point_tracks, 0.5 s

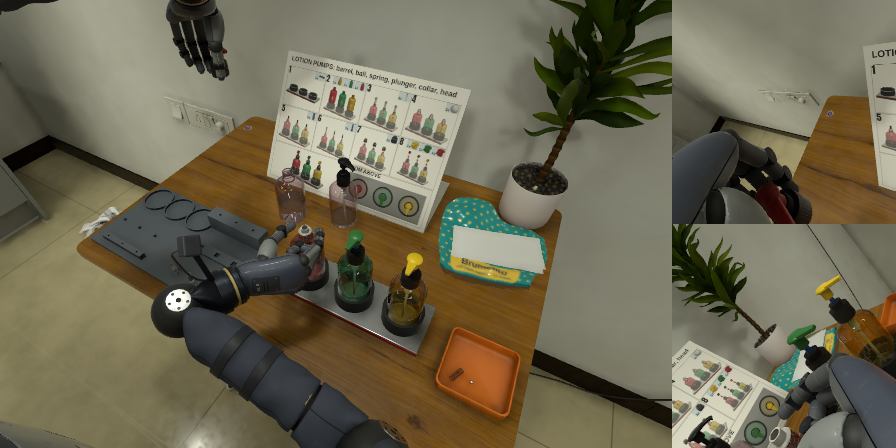R -54 12 620, 29 -59 76, 96 21 -20, 19, tips 15 23 125, 15 71 126, 6 43 74, -10 40 66, -21 39 59. L -204 -271 641, 1 69 72, 38 66 -65, 20, tips 16 -28 124, 23 -65 126, 4 -61 125, -13 -57 121, -28 -60 109. Base. Camera 604, -1 -69 -72
0: (273.2, 280.7, 0.529)
1: (291.7, 227.5, 0.624)
2: (313.8, 232.4, 0.616)
3: (0.015, 0.023, 0.125)
4: (0.015, 0.071, 0.126)
5: (0.006, 0.043, 0.074)
6: (-0.010, 0.040, 0.066)
7: (-0.021, 0.039, 0.059)
10: (197.2, -14.2, 0.555)
11: (218.8, 70.6, 0.628)
12: (214.7, 61.5, 0.654)
13: (0.016, -0.028, 0.124)
14: (0.023, -0.065, 0.126)
15: (0.004, -0.061, 0.125)
16: (-0.013, -0.057, 0.121)
17: (-0.028, -0.060, 0.109)
base: (0.000, 0.000, 0.000)

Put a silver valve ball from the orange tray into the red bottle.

0: (272.5, 274.2, 0.510)
1: (290.8, 221.2, 0.606)
2: (313.4, 225.6, 0.598)
3: (0.015, 0.022, 0.125)
4: (0.015, 0.070, 0.126)
5: (0.006, 0.044, 0.074)
7: (-0.022, 0.040, 0.059)
10: (197.2, -14.2, 0.555)
11: (218.0, 68.9, 0.633)
12: (215.4, 63.1, 0.650)
13: (0.019, -0.052, 0.116)
14: (0.020, -0.045, 0.118)
15: (0.004, -0.057, 0.123)
16: (-0.013, -0.058, 0.121)
